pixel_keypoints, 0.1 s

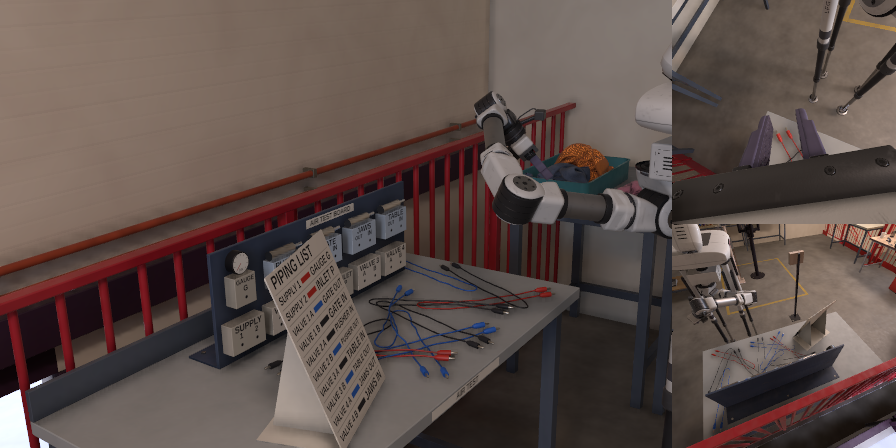R 539 -132 1984, 67 72 17, -7 29 -95, 29. Base. Camera 824, -4 -96 -29

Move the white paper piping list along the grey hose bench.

R678371500 B501520502
